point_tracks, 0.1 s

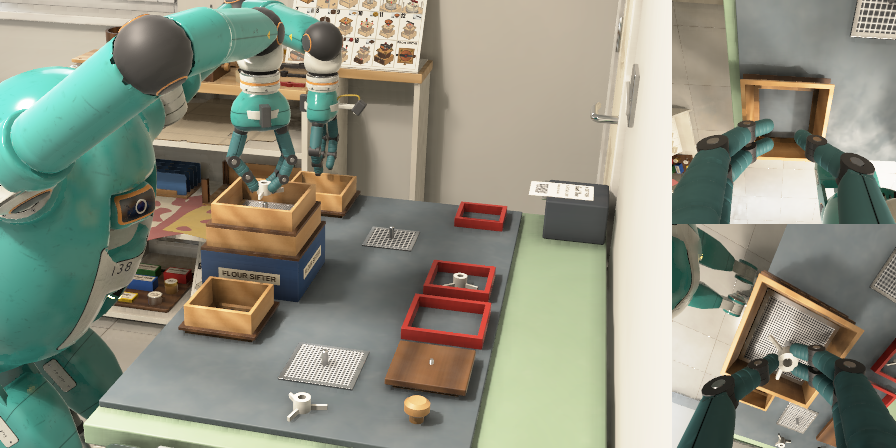R -116 -66 1516, -1 92 38, 97 -9 25, 10, tips 0 -13 145, 12 14 146, -12 15 146. L -28 -115 1852, -2 93 38, -25 36 -90, 22, tips 0 20 145, 12 -19 147, -12 -19 146. Base. Camera 688, 1 -93 -38
0: (259.5, 106.2, 1.470)
1: (251.3, 181.6, 1.512)
2: (270.3, 180.1, 1.520)
3: (0.000, -0.013, 0.145)
4: (0.012, 0.014, 0.146)
5: (-0.012, 0.015, 0.146)
10: (321.1, 101.7, 1.807)
11: (317.6, 166.3, 1.833)
12: (323.3, 159.6, 1.871)
13: (0.000, 0.020, 0.145)
14: (0.012, -0.019, 0.147)
15: (-0.012, -0.019, 0.146)
base: (0.000, 0.000, 0.000)

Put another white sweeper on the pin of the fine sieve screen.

0: (260.0, 109.3, 1.471)
1: (255.2, 183.9, 1.516)
2: (267.9, 183.0, 1.520)
3: (0.000, 0.001, 0.139)
4: (0.012, 0.003, 0.141)
5: (-0.012, 0.004, 0.142)
10: (321.1, 101.7, 1.807)
11: (317.5, 166.4, 1.833)
12: (323.3, 159.6, 1.871)
14: (0.012, -0.020, 0.147)
